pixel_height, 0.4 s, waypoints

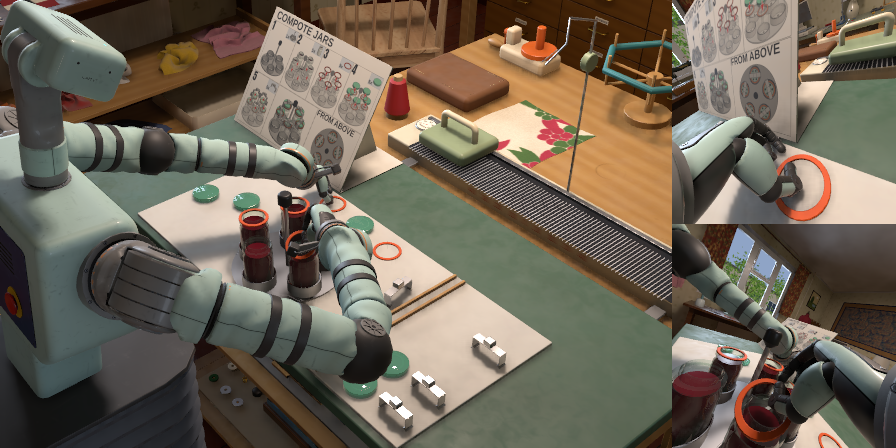R -72 1064 1407, -41 78 47, 8 -48 87, 0, tips 16 30 90, 16 43 92, 5 37 56. L -25 1188 1694, 42 91 4, 8 1 -100, 9, tips 14 -24 91, 15 -54 92, 5 -36 62. Base. Camera 1195, -1 60 80, 100 1 0

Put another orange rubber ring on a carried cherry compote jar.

R304230129497500500500t500503499i500497498m500500499 L330197006500500500501t500500500i500501500m500500500 B500500500
